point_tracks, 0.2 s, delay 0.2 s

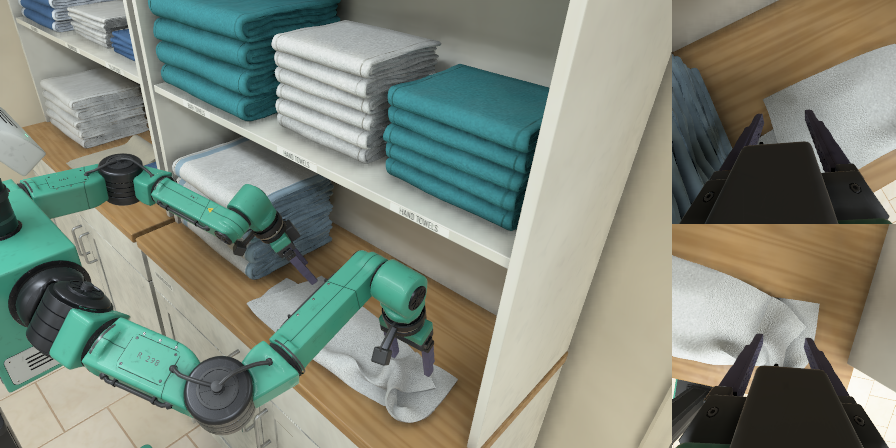R 137 249 954, 18 67 73, 79 34 -50, 61. L -67 105 1198, 48 64 61, 35 50 -79, 61. Camera 810, 0 -84 -55
0: (405.0, 324.6, 0.867)
1: (391.4, 348.8, 0.975)
2: (429.7, 369.7, 0.934)
10: (277.6, 236.4, 1.125)
11: (311.5, 279.2, 1.166)
12: (300.6, 259.2, 1.230)

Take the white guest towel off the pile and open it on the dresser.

0: (405.7, 325.7, 0.878)
1: (404.8, 349.1, 0.985)
2: (429.9, 375.2, 0.935)
10: (280.4, 238.7, 1.137)
11: (316.7, 275.7, 1.186)
12: (303.6, 259.9, 1.241)
